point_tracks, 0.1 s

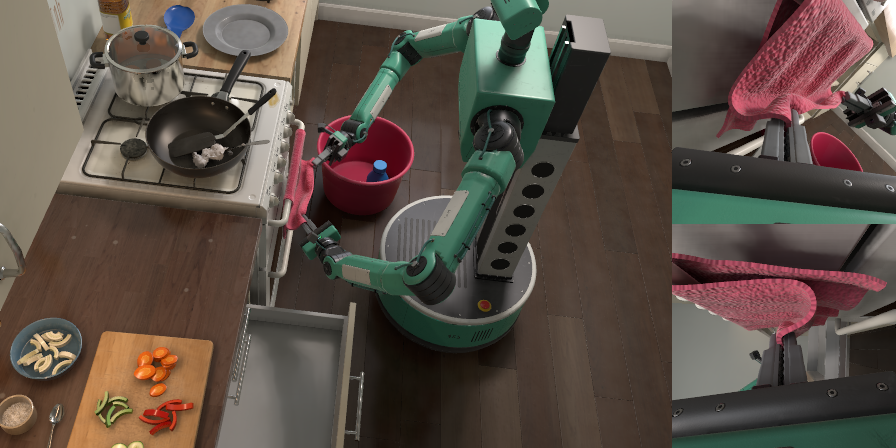R -65 -192 2210, -60 56 -56, -27 52 81, 2. L -95 -10 2058, -51 -60 62, 80 -59 9, 3. Camera 2291, 8 -62 -78
0: (337.3, 143.7, 2.277)
1: (315.4, 160.5, 2.200)
2: (313.7, 164.7, 2.219)
10: (323.0, 244.7, 1.984)
11: (305.9, 217.4, 2.059)
12: (299.7, 221.9, 2.057)

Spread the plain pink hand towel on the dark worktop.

0: (341.8, 137.9, 2.244)
1: (316.5, 152.8, 2.173)
2: (316.5, 157.7, 2.187)
10: (328.5, 235.3, 1.957)
11: (307.4, 209.2, 2.028)
12: (302.5, 214.1, 2.028)
